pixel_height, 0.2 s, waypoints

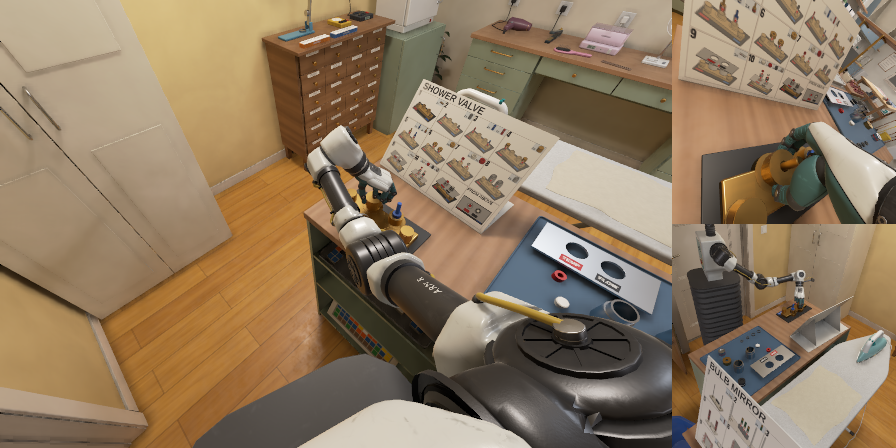R 115 579 574, -1 100 0, 100 1 4, 43, tips 9 18 124, 24 75 125, 6 76 125, -10 41 60, -21 40 54. Base. Head -25 50. Camera 643, 0 77 63, 100 0 0

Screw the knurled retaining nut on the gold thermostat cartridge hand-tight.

R373197064500524499485t507536489i498483496m500483495r500501498l500501498 B500500500 E504499
